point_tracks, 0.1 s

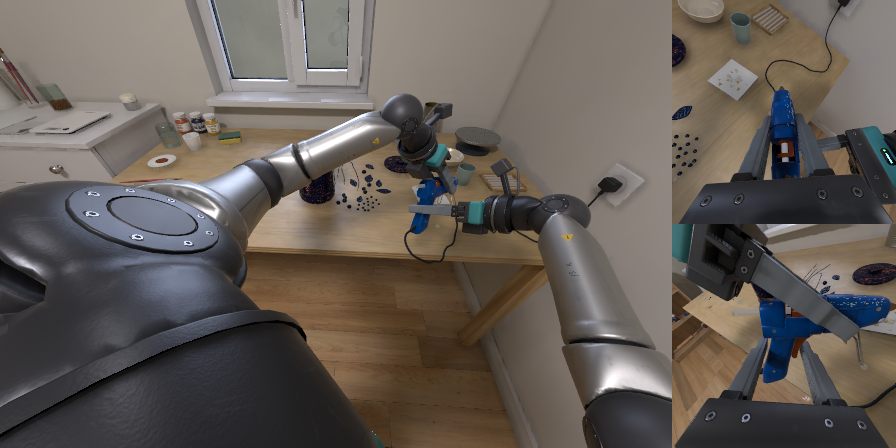R 198 -35 529, -61 -11 79, 79 -5 60, 47. L 250 -87 539, 62 40 68, 59 33 -74, 32. Camera 483, 0 -71 -70
0: (478.1, 211.1, 0.435)
1: (412.3, 207.8, 0.509)
2: (428.9, 207.4, 0.549)
10: (423.5, 155.2, 0.458)
11: (452.5, 188.4, 0.520)
12: (431.7, 183.8, 0.558)

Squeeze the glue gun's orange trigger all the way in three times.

0: (478.4, 210.2, 0.434)
1: (414.2, 207.0, 0.512)
2: (427.5, 206.7, 0.544)
10: (423.3, 155.8, 0.459)
11: (445.3, 187.6, 0.533)
12: (437.4, 185.8, 0.547)
